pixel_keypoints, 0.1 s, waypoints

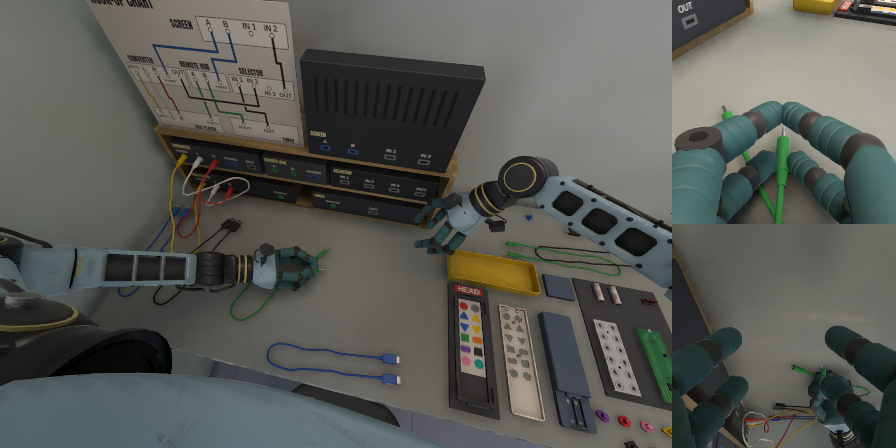R 199 21 607, -49 44 75, -16 80 -57, 50, tips 18 -33 131, 19 33 131, -19 33 131, -19 -33 131. L -62 104 656, 92 4 39, 20 80 -56, 0, tips 19 4 132, 19 -7 133, -19 -12 132, -19 9 131. Base. Head 17 54. Camera 1424, 0 -58 -82

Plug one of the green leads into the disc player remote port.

R635474500588493502589535496t500501500i500500500m500500500r500500500 L411565481464560497462549495t500493497i500511495m500511496r500492497 B500500500 E497500
